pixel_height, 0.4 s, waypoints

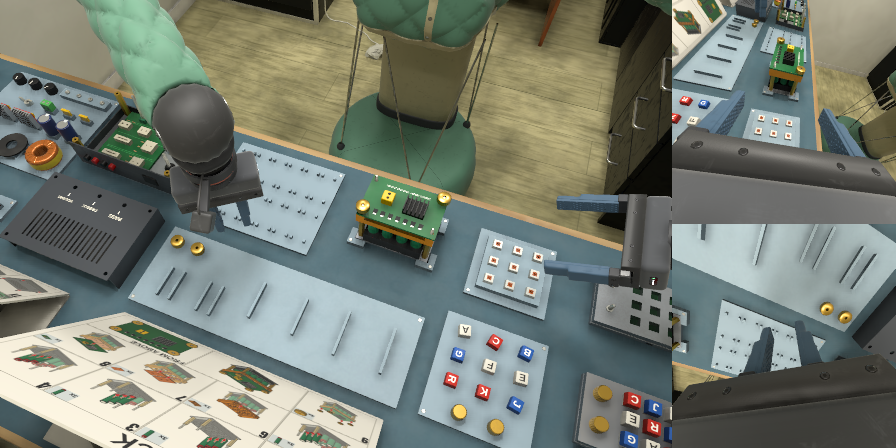R -165 614 378, 1 100 0, -97 1 -25, 29. L 293 562 319, -85 41 34, 37 0 93, 96. Base. Camera 698, -1 86 52, 100 1 0

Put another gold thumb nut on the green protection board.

R197228067499440500500 L560233137 B500500500
